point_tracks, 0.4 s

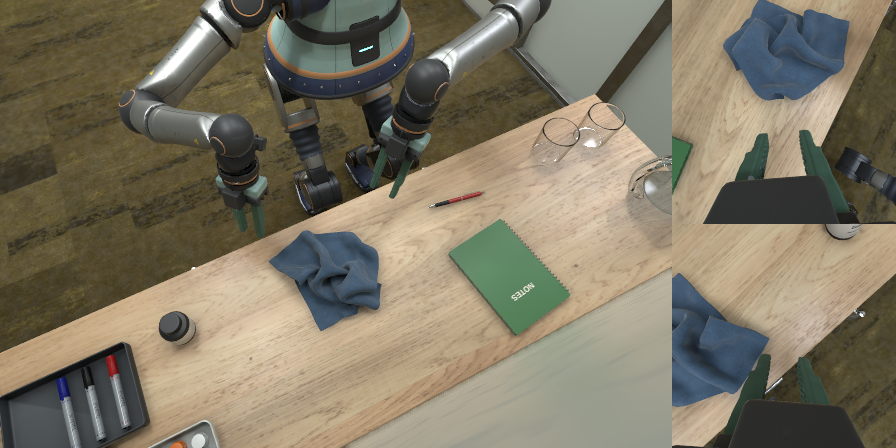R -167 8 837, -2 64 76, -93 -30 23, 28. L 95 -73 833, -21 66 72, -85 -49 20, 32. Camera 1592, -2 -44 -90
0: (241.4, 183.9, 0.746)
1: (261.4, 230.9, 0.832)
2: (240.1, 223.6, 0.843)
10: (403.4, 136.1, 0.747)
11: (372.1, 179.5, 0.838)
12: (395.1, 191.8, 0.827)

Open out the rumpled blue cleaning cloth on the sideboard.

0: (252.7, 199.6, 0.747)
1: (269.6, 242.5, 0.838)
2: (252.2, 229.7, 0.854)
10: (400.9, 158.2, 0.765)
11: (366.8, 196.6, 0.855)
12: (385.2, 213.1, 0.837)
